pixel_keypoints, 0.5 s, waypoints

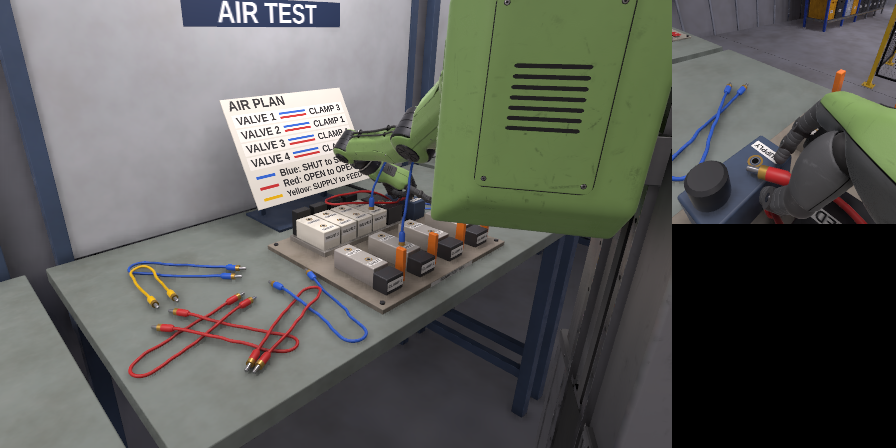R 184 -77 1278, 25 62 74, 91 11 -40, 10, tips 19 25 125, 21 67 125, 6 33 91, -17 145 98. Base. Camera 1361, 0 -92 -39

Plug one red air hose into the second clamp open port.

R558414501558459502570460500t500500500i500500500m500500500r500500501 B500500500
